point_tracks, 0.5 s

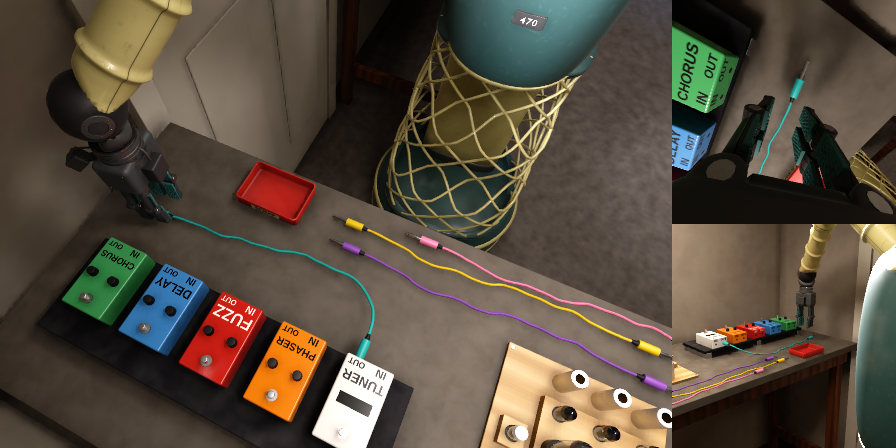R -301 -39 720, 0 46 89, 24 -86 44, 36. Camera 1575, 1 -45 -89
0: (127.7, 158.0, 0.614)
1: (151.1, 213.8, 0.708)
2: (164.9, 186.3, 0.733)

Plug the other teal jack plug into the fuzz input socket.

0: (124.0, 165.3, 0.651)
1: (144.0, 216.3, 0.747)
2: (162.0, 191.5, 0.770)
